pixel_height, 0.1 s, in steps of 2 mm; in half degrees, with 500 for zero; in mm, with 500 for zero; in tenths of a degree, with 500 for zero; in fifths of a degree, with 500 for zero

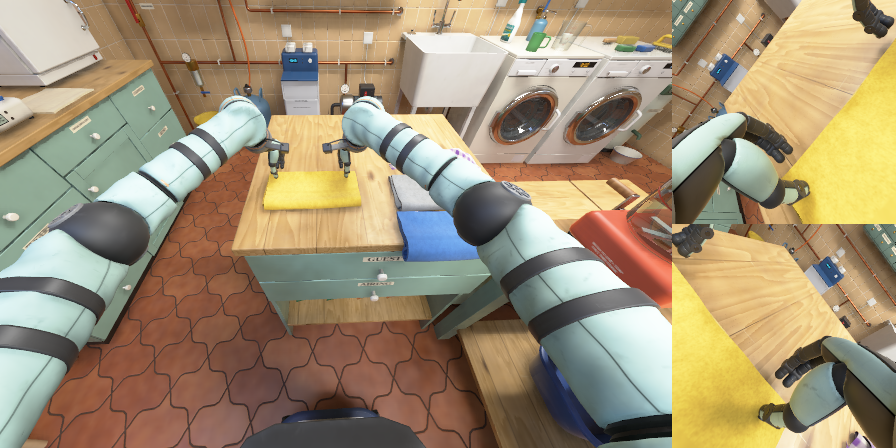R 30 392 534, 1 100 -4, -18 4 98, 32, tips 12 17 104, 18 62 105, 3 61 106. L -158 389 523, 0 100 -4, -9 -4 -100, 32, tips 13 -17 104, 18 -62 105, 3 -62 105. Base. Head -3 34. Camera 1242, 1 77 64, 100 -1 0

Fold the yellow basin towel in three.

R344166429500500500502t500497500i500502500m500503499 L276167430500500500502t500503500i500498500m500498500 B500500500 E500501
